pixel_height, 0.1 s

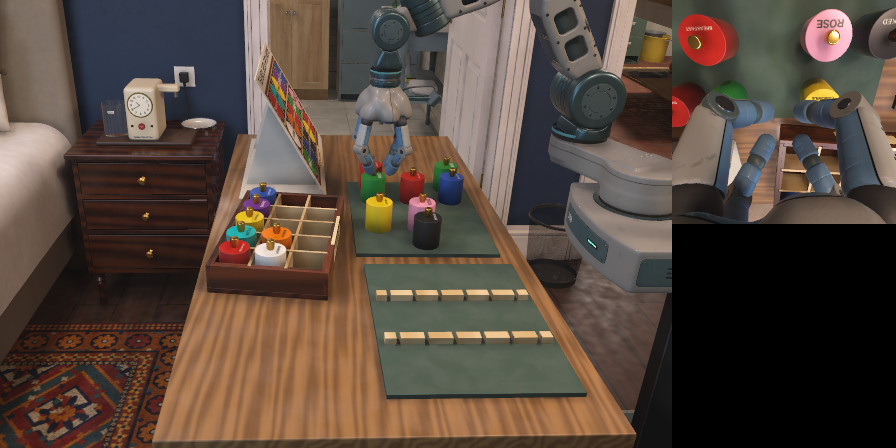R 99 459 1251, -1 100 0, -71 -1 -71, 34, tips 0 -26 158, 27 0 157, 0 27 157, -27 0 157. Base. Camera 585, 1 43 90, 100 -2 0

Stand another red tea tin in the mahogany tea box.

R394157125500498499499i499500500m500500500r500500500 B500500500
